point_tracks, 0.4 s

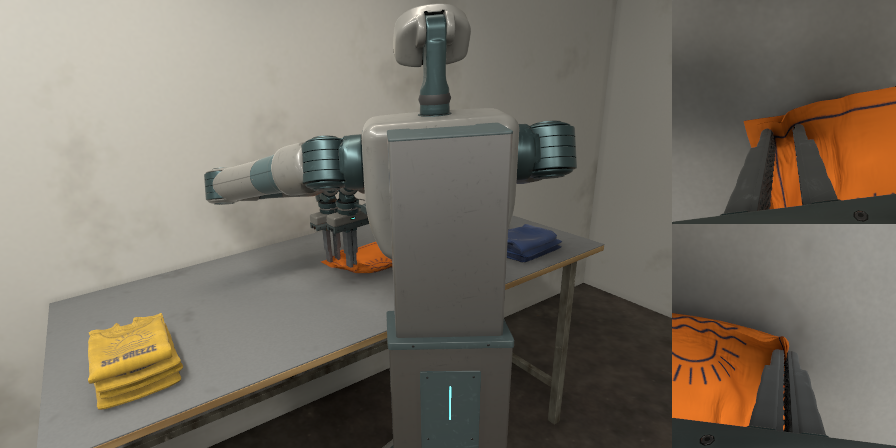R 49 119 1449, 7 94 34, -85 24 -47, 3. L -9 113 1594, 8 94 34, 85 -24 47, 20. Base. Camera 665, -8 -94 -34
0: (348.1, 225.2, 1.408)
1: (353.6, 260.2, 1.454)
2: (347.5, 262.2, 1.443)
10: (329.5, 223.3, 1.553)
11: (337.4, 254.4, 1.603)
12: (327.5, 257.7, 1.584)
base: (0.000, 0.000, 0.000)

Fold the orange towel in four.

0: (348.1, 225.2, 1.408)
1: (353.9, 260.1, 1.455)
2: (347.2, 262.4, 1.443)
10: (328.0, 224.1, 1.550)
11: (338.0, 254.6, 1.604)
12: (323.8, 259.2, 1.577)
